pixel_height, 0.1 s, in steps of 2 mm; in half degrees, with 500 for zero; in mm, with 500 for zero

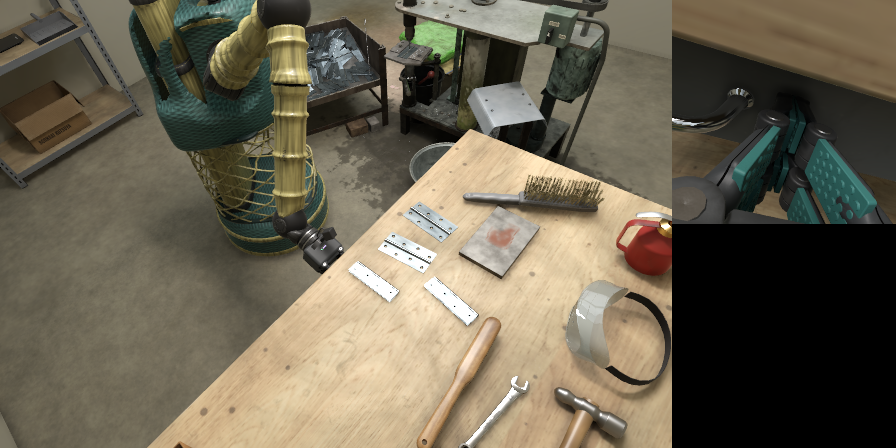R -60 876 521, 69 35 -64, -68 0 -73, 0. Camera 1673, -10 77 63, 99 13 0

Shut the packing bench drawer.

R359286399
